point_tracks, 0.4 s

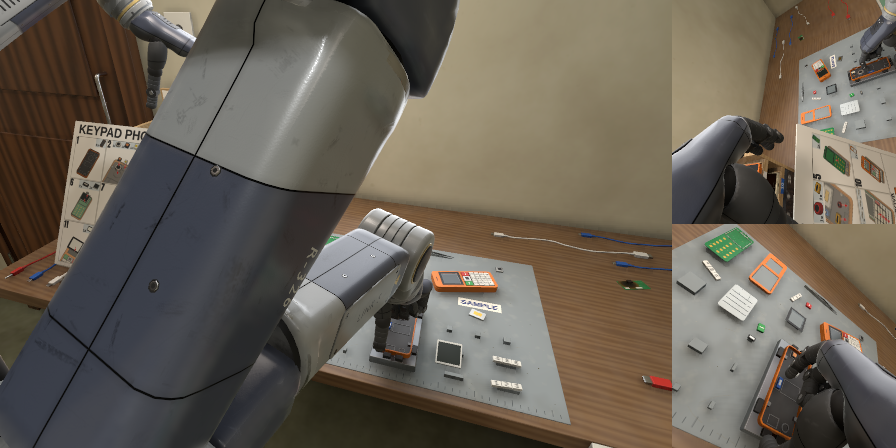R 76 159 582, -2 89 46, 33 -42 84, 43, tips 15 9 119, 15 91 123, 7 43 74, -10 40 65, -21 39 59. L -254 -211 656, 0 87 49, -99 7 -12, 96, tips 15 12 123, 21 -106 124, 4 -106 125, -13 -107 122, -28 -104 102. Base. Camera 1294, 1 -87 -49
0: (391.8, 260.7, 0.527)
1: (380.0, 341.6, 0.555)
2: (389.3, 314.4, 0.608)
3: (0.015, 0.009, 0.119)
4: (0.015, 0.091, 0.123)
5: (0.007, 0.043, 0.074)
6: (-0.010, 0.040, 0.065)
7: (-0.021, 0.039, 0.059)
10: (172.2, 20.8, 0.597)
11: (151.2, 100.8, 0.649)
12: (221.4, 99.0, 0.663)
13: (0.015, 0.012, 0.123)
14: (0.021, -0.106, 0.124)
15: (0.004, -0.106, 0.125)
16: (-0.013, -0.107, 0.122)
17: (-0.028, -0.104, 0.102)
base: (0.000, 0.000, 0.000)

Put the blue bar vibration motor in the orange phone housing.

0: (388.9, 267.6, 0.515)
1: (375.1, 354.5, 0.535)
2: (387.6, 318.0, 0.604)
3: (0.016, -0.005, 0.124)
4: (0.015, 0.098, 0.126)
10: (172.3, 20.7, 0.597)
11: (151.2, 100.7, 0.649)
12: (221.4, 99.0, 0.663)
